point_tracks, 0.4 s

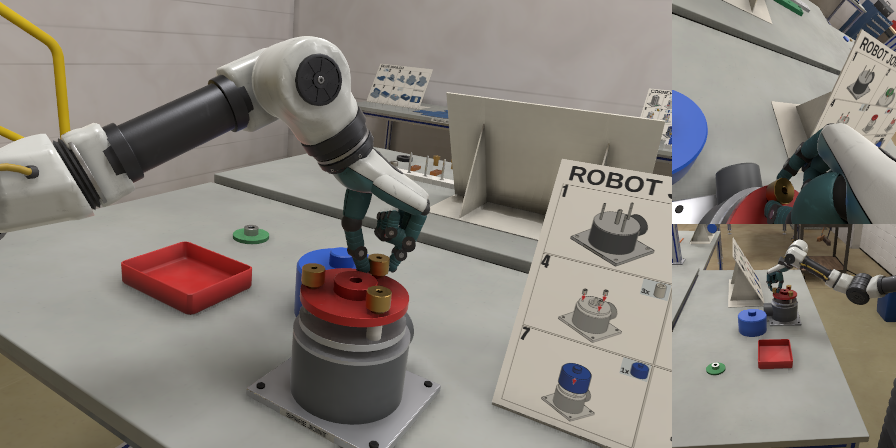R 47 42 606, -8 94 34, 94 -4 33, 9, tips 16 30 124, 16 64 125, 7 45 63, -10 41 57, -22 42 51. Base. Camera 387, 8 -94 -33
0: (389.2, 156.1, 0.565)
1: (365.2, 261.6, 0.601)
2: (388.9, 260.0, 0.610)
3: (0.016, 0.030, 0.124)
4: (0.016, 0.064, 0.125)
5: (0.007, 0.045, 0.063)
6: (-0.010, 0.041, 0.057)
7: (-0.022, 0.042, 0.051)
base: (0.000, 0.000, 0.000)

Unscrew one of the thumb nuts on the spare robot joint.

0: (389.7, 156.2, 0.565)
1: (366.9, 261.5, 0.602)
2: (388.5, 259.9, 0.611)
3: (0.015, 0.031, 0.124)
7: (-0.021, 0.042, 0.052)
